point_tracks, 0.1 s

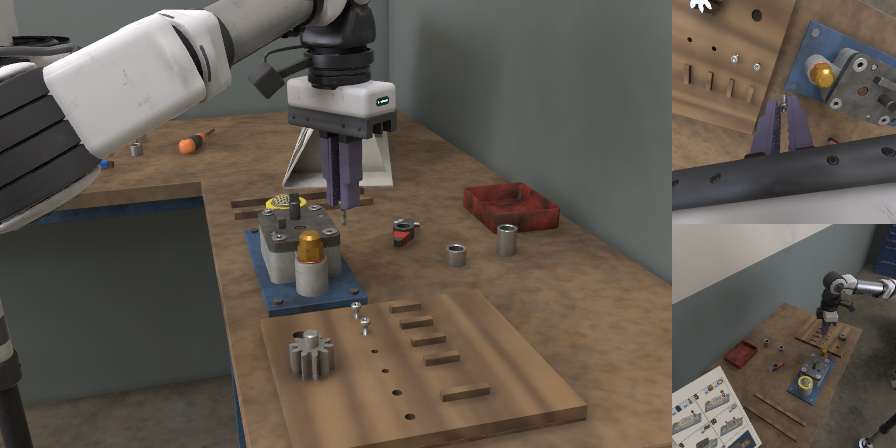R 8 -31 755, 3 93 36, -72 -23 65, 10. Base. Camera 383, -3 -93 -36
0: (338.6, 80.7, 0.712)
1: (352.4, 196.6, 0.746)
2: (332.0, 191.0, 0.765)
base: (0.000, 0.000, 0.000)

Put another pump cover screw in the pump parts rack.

0: (349.2, 91.3, 0.675)
1: (358.4, 212.1, 0.711)
2: (346.1, 207.1, 0.726)
